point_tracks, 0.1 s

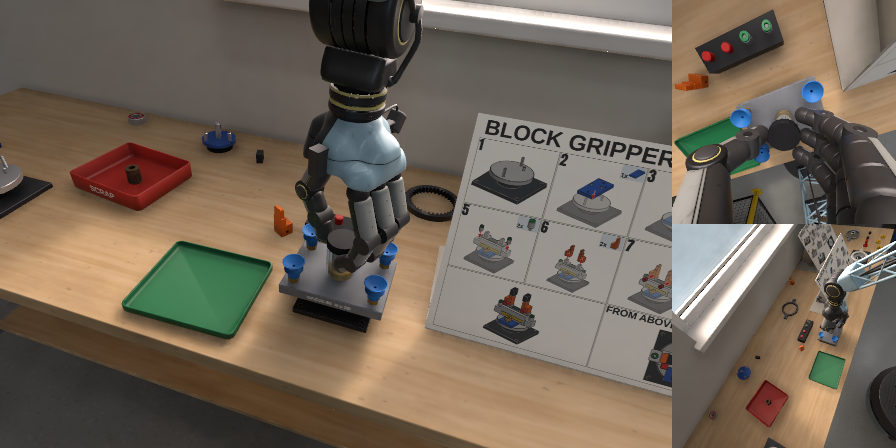R 9 19 551, -7 79 61, 75 45 -49, 39, tips 0 -32 175, 30 22 177, 0 30 178, -30 24 177. Camera 473, 6 -79 -61
0: (350.4, 156.3, 0.478)
1: (325.7, 227.1, 0.566)
2: (359.3, 247.6, 0.537)
3: (0.000, -0.032, 0.175)
4: (0.030, 0.022, 0.177)
5: (0.000, 0.030, 0.178)
6: (-0.030, 0.024, 0.177)

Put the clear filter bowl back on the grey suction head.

0: (351.1, 158.5, 0.479)
1: (336.7, 228.9, 0.568)
2: (349.8, 249.2, 0.536)
3: (0.000, -0.023, 0.173)
5: (0.000, 0.020, 0.176)
6: (-0.030, 0.025, 0.177)
